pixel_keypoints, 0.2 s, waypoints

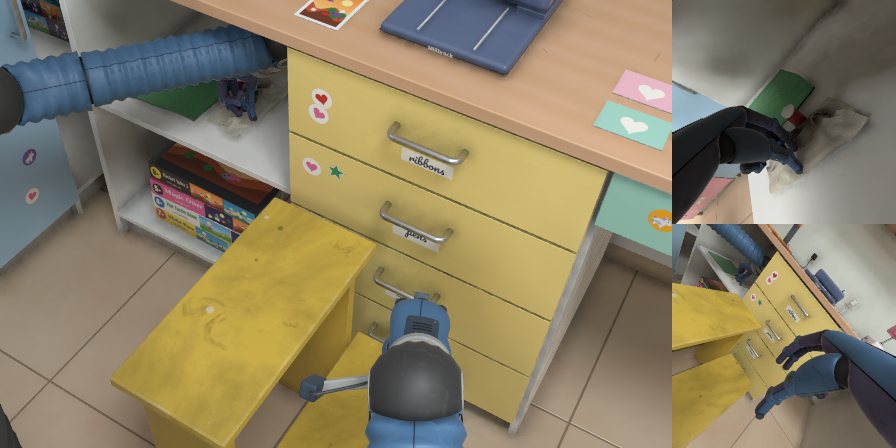R 77 166 946, 1 50 86, 20 -85 49, 65, tips 15 1 143, 24 81 142, 6 81 142, -9 31 71. L -173 -219 1578, -2 67 74, 84 42 -36, 12, tips 14 -28 144, 24 -55 142, 6 -55 142, -9 -32 70. Camera 1448, 3 -67 -74

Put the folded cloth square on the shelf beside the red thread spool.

R572650500559760502570663499t500500500i500500500m500500500r500500500 L407258502418338501403328502t500500500i500500500m500500500r500500499
